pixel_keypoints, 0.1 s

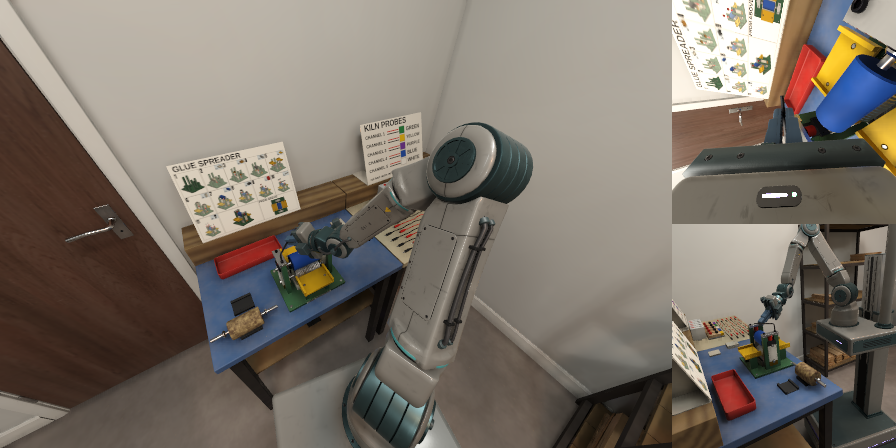R -150 54 733, -75 4 66, 46 74 48, 4. Base. Camera 1544, 0 -75 -66

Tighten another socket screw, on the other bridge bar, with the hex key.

R480524500453521501456526495 B500500500
